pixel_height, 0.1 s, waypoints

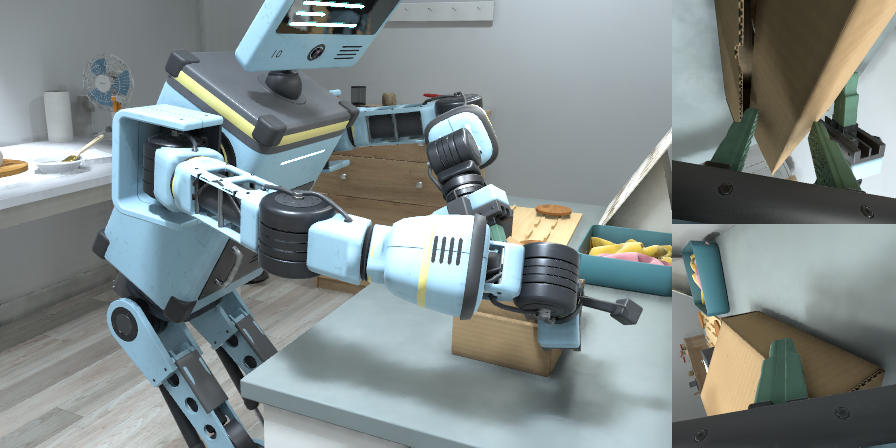R 330 383 871, 42 57 71, -10 80 -59, 0. L 230 335 944, 18 75 -64, 74 -53 -42, 49. Base. Camera 447, 0 27 96, 100 -1 0

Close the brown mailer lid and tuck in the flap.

R567322064499500500504 L485274107499500497501 B500500500
